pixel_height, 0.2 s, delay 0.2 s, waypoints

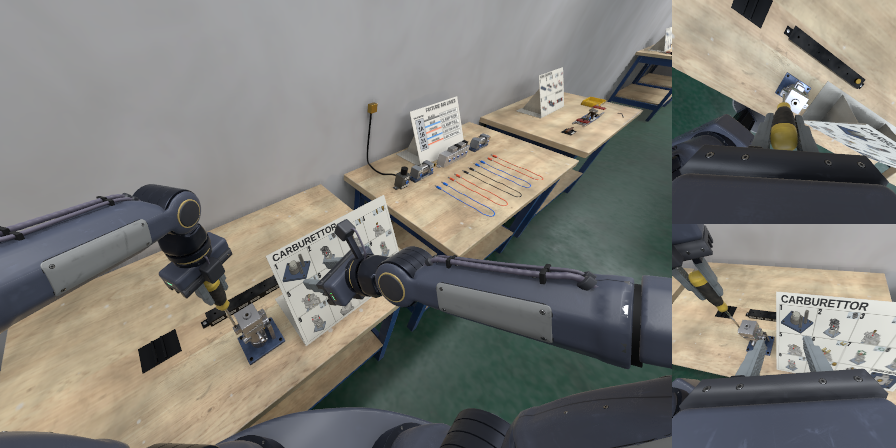R -34 448 320, -60 64 47, 62 0 79, 54. L -251 470 291, 0 100 0, 45 0 90, 29. Base. Camera 772, 0 69 73, 100 0 0

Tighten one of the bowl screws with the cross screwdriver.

R319273324500500501500 L215292299500601500471 B500500500
